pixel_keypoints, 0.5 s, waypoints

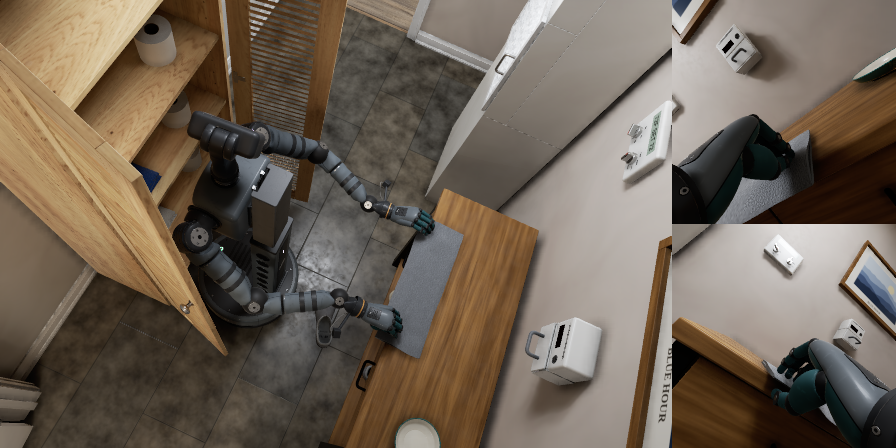R 323 6 1776, 71 53 47, 60 -11 -79, 24, tips 15 28 124, 21 67 126, 4 67 126, -13 65 122, -28 68 110. L 186 349 1594, 52 53 67, -77 -4 63, 0, tips 14 -45 123, 23 -51 126, 3 -49 124, -13 -47 122, -28 -49 109. Camera 2402, 13 -37 -92

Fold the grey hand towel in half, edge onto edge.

R570473496588501493594499500t499507500i500489500m500489500r500490500l500489499 L540637500553659502561662498t503486494i498510496m501503498r500500500l500499500
